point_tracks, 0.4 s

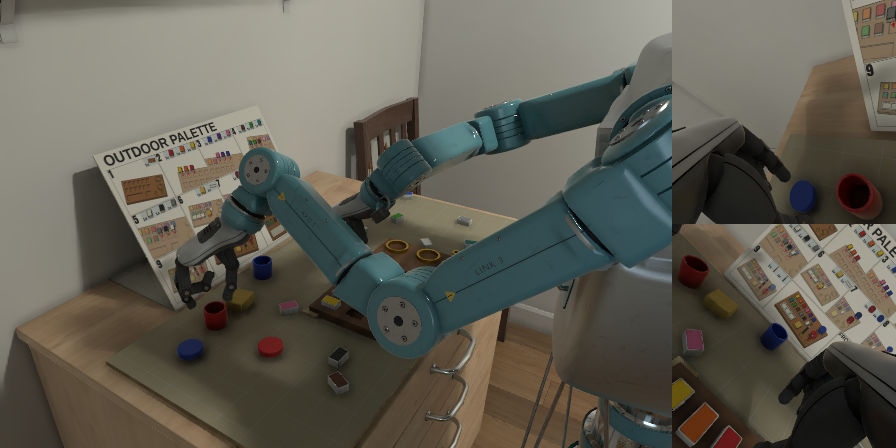R 10 62 947, -1 89 46, -87 -23 44, 28, tips 15 17 124, 15 76 125, 6 43 73. L -197 113 788, 0 89 46, 94 -16 31, 24, tips 15 -20 124, 15 -74 126, 6 -43 75. Base. Camera 554, 0 -89 -45
0: (341.3, 197.7, 0.892)
1: (351.8, 259.9, 0.936)
2: (329.5, 253.2, 0.957)
3: (0.015, 0.017, 0.124)
4: (0.015, 0.076, 0.125)
5: (0.006, 0.043, 0.073)
10: (198.5, 227.3, 0.733)
11: (222.3, 293.1, 0.795)
12: (193.3, 298.9, 0.781)
13: (0.015, -0.020, 0.124)
14: (0.015, -0.074, 0.126)
15: (0.006, -0.043, 0.075)
base: (0.000, 0.000, 0.000)

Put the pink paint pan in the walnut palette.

0: (344.4, 166.3, 0.970)
1: (354.9, 224.8, 1.016)
2: (333.1, 220.2, 1.034)
5: (0.006, 0.043, 0.074)
10: (248.8, 218.3, 0.778)
11: (267.8, 281.3, 0.840)
12: (241.1, 286.6, 0.826)
13: (0.015, -0.019, 0.124)
